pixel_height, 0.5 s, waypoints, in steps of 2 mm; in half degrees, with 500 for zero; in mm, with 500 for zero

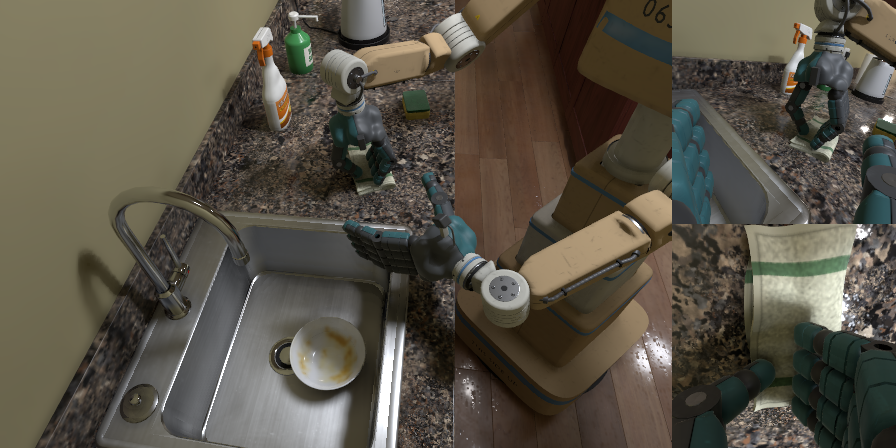R 12 745 796, 13 99 2, 98 -13 17, 17, tips 0 -23 180, 43 20 183, 14 20 183, -14 20 183, -43 20 183. L 65 659 569, -57 11 81, 78 -23 58, 156, tips 0 97 180, 43 -93 183, 14 -93 183, -14 -93 183, -43 -93 183. Camera 1650, -6 77 64, 100 8 0

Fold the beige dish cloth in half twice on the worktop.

R364166452500500499501t500499500i500500501m500500501r500500501l500500501 L395211496
